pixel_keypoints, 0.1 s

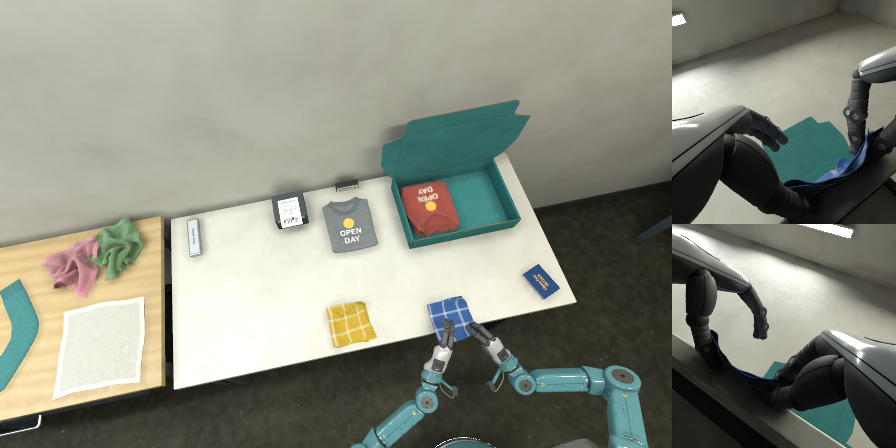R 449 348 1287, -58 -52 62, -24 -62 -75, 0, tips 15 38 126, 22 52 126, 4 52 127. L 359 346 1260, 29 -70 65, -4 67 74, 73, tips 15 -2 125, 21 -90 125, 4 -91 126. Base. Camera 1344, -5 -42 -90

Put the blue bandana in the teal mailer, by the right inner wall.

R663694500t500511497i499493498m501495497 L604708501606664496611649507t500490500i500512500m500512500 B500500500
